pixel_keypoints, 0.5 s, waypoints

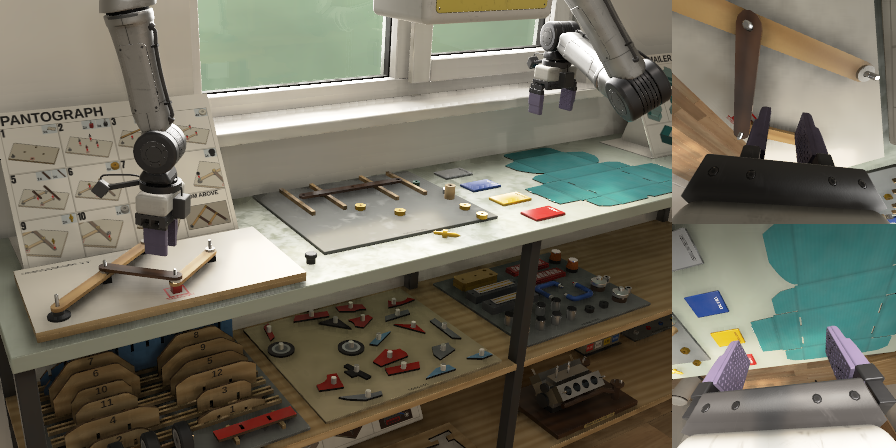R 540 -294 1833, -2 93 38, 87 -17 47, 94. L -304 33 1270, -9 92 39, 16 -37 91, 33. Base. Camera 600, 2 -93 -38

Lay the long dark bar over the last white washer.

R719252500 L401386623401466618400482618 B500500500
